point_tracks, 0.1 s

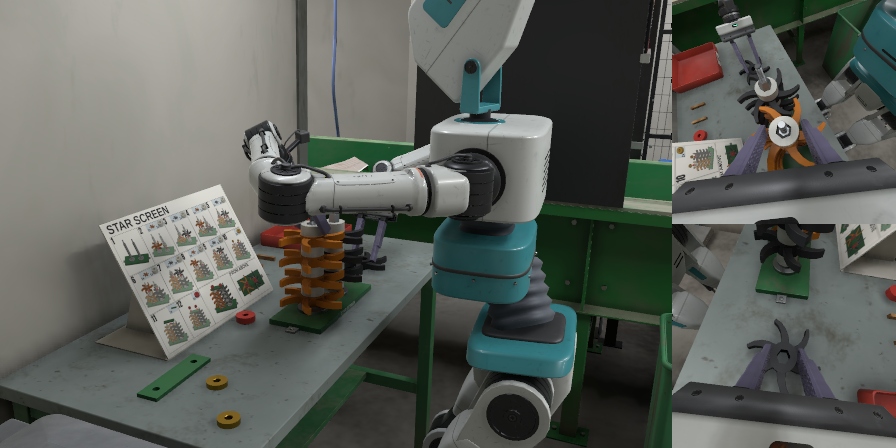R 78 90 1863, -25 93 -27, -91 -12 41, 49. L -53 2 1489, 36 67 65, 77 18 -61, 64. Base. Camera 630, 1 -96 -27
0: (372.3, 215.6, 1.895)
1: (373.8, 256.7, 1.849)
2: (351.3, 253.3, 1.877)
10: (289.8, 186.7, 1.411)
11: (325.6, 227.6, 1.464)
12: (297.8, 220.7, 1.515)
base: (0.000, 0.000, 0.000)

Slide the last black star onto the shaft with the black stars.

0: (371.9, 214.9, 1.895)
1: (371.7, 255.7, 1.851)
2: (352.5, 252.8, 1.875)
10: (289.5, 185.9, 1.410)
11: (325.3, 226.9, 1.462)
12: (297.5, 220.0, 1.514)
